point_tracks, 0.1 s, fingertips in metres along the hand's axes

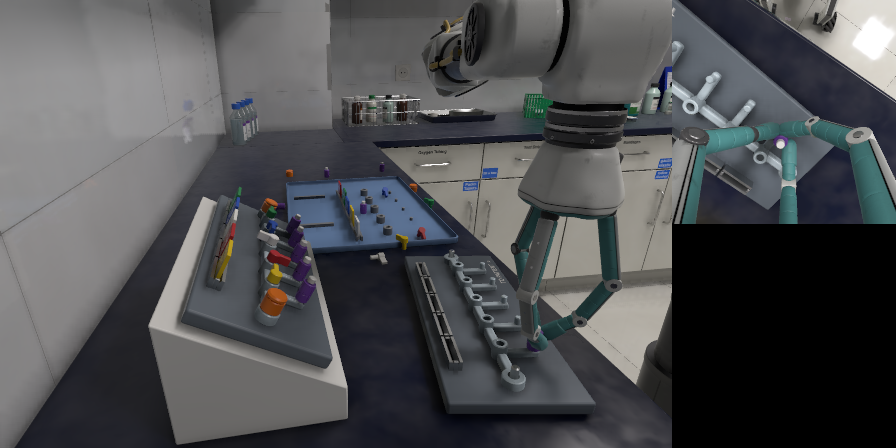R 217 116 435, 2 92 38, 16 37 -91, 5, tips 0 -10 199, 5 -3 197, -6 10 198. Base. Camera 326, -2 -92 -38
0: (560.9, 228.1, 0.389)
1: (532.7, 325.2, 0.446)
2: (547.4, 339.8, 0.423)
3 thumb: (0.000, -0.010, 0.199)
4 index: (0.005, -0.003, 0.197)
5 middle: (-0.006, 0.010, 0.198)
base: (0.000, 0.000, 0.000)

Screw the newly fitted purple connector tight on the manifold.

0: (558.7, 229.2, 0.388)
1: (528.5, 328.3, 0.442)
2: (545.5, 338.4, 0.426)
3 thumb: (0.000, -0.008, 0.198)
4 index: (0.002, -0.001, 0.196)
5 middle: (-0.005, 0.006, 0.197)
